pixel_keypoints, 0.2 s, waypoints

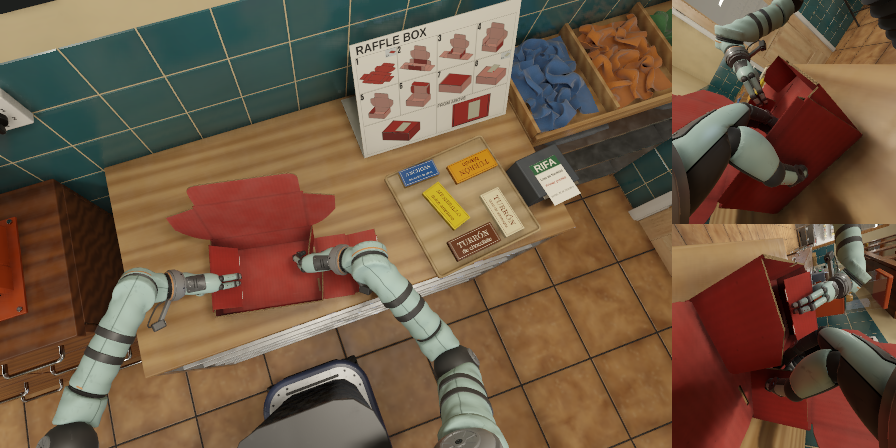R -65 77 982, -24 -18 95, -96 18 -21, 11, tips 14 28 105, 18 52 105, 3 50 105. L -266 142 968, 18 12 98, -96 23 15, 48, tips 13 -15 104, 18 -75 105, 4 -75 106. Base. Camera 1010, 1 -30 -95

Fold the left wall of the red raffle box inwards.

R487546442493540456464545448t499481500i500518500m500520500 L361591503376592501397585504t501493499i500508500m500506500 B500500500
